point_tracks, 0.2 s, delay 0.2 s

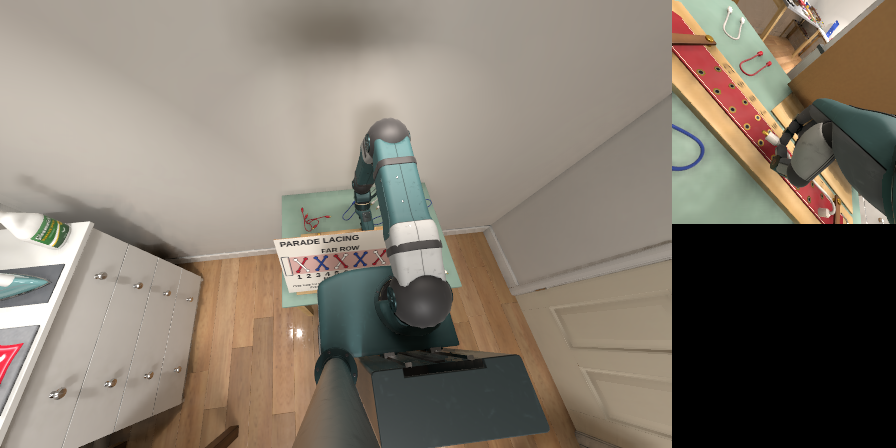R 125 37 1005, -9 47 88, 25 86 -44, 0, tips 18 35 106, 20 50 107, 6 44 65. Base. Head -6 63. Camera 965, 0 -45 -89
0: (368.8, 218.1, 0.900)
1: (362.1, 229.3, 1.009)
2: (363.5, 233.3, 1.001)
3: (0.018, 0.035, 0.106)
4: (0.020, 0.050, 0.107)
5: (0.006, 0.044, 0.065)
base: (0.000, 0.000, 0.000)
head: (-0.098, 1.101)

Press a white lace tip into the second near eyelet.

0: (368.5, 217.3, 0.894)
1: (361.6, 228.9, 1.003)
2: (363.0, 232.9, 0.994)
3: (0.018, 0.039, 0.104)
4: (0.021, 0.046, 0.105)
base: (0.000, 0.000, 0.001)
